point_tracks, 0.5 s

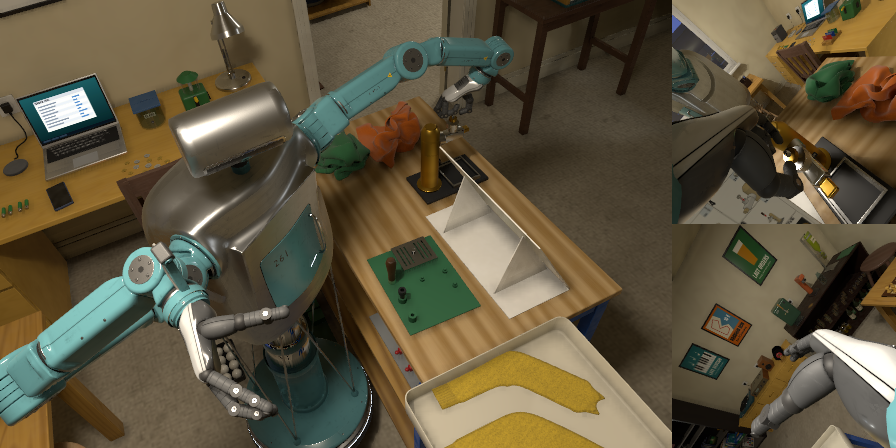R -78 167 653, 98 4 -19, -12 90 -41, 96, tips 15 -12 123, 21 106 124, 4 106 125. L 348 -316 1558, 11 67 74, 97 -23 7, 19, tips 17 -23 107, 17 -71 107, 6 -43 74. Base. Camera 1223, -11 -67 -73
0: (182.1, 349.4, 0.675)
1: (279.3, 312.1, 0.676)
2: (263.7, 406.7, 0.629)
3: (0.015, -0.012, 0.123)
4: (0.021, 0.106, 0.124)
5: (0.004, 0.106, 0.125)
10: (455.1, 81.1, 1.470)
11: (458.8, 114.9, 1.559)
12: (446.3, 117.7, 1.557)
13: (0.017, -0.023, 0.107)
14: (0.017, -0.071, 0.107)
15: (0.006, -0.043, 0.074)
base: (0.000, 0.000, 0.000)

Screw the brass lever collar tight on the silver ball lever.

0: (182.0, 349.2, 0.675)
1: (279.1, 312.0, 0.676)
2: (263.5, 406.5, 0.629)
10: (454.9, 80.8, 1.471)
11: (454.8, 112.2, 1.570)
12: (450.1, 119.7, 1.549)
14: (0.017, -0.070, 0.107)
15: (0.006, -0.044, 0.074)
